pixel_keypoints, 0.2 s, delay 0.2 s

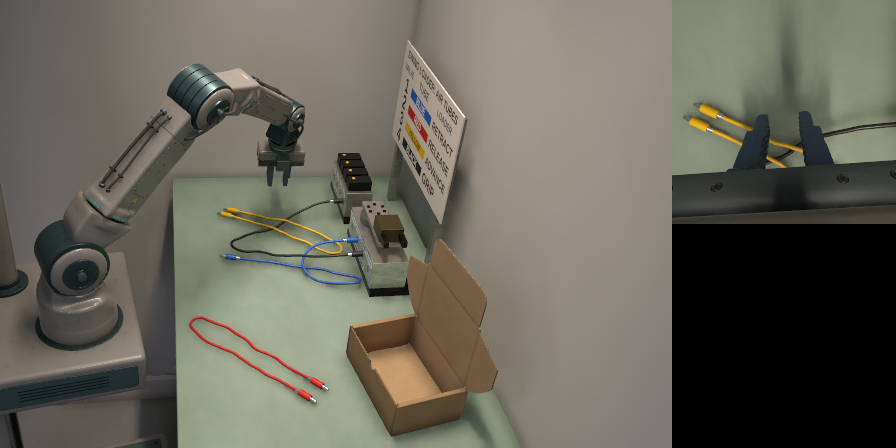R -147 -110 1831, -15 64 75, 98 -3 22, 28. Base. Camera 1913, 10 -82 -56

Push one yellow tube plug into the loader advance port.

R433381501417438493432430502 B500500500
